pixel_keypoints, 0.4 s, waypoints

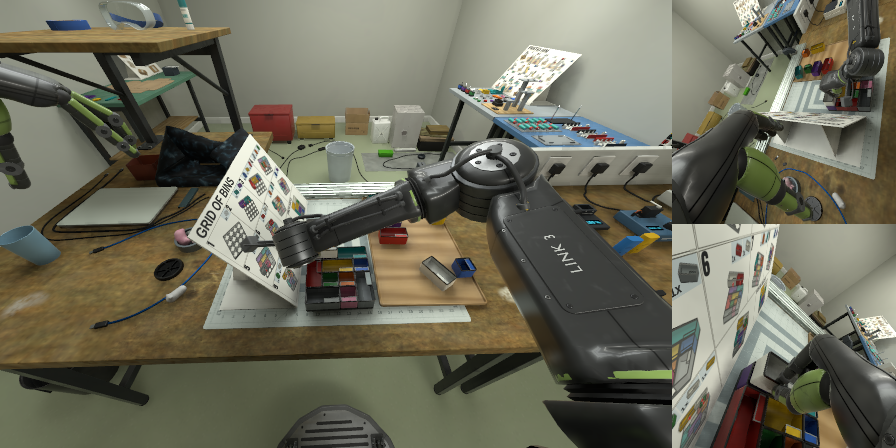R -48 68 586, 13 60 79, 6 -80 60, 0, tips 15 39 124, 17 51 125, 7 44 65, -10 42 57, -22 41 52. L -349 -84 305, 0 72 69, -69 50 -52, 96, tips 15 12 123, 21 -106 124, 4 -106 125, -13 -107 122, -28 -104 102. Base. Camera 540, 0 -72 -69

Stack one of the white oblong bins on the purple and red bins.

R470498509t502508497i501494498m500500501r500499501l501499501 L151243500184432500294387500 B500500500
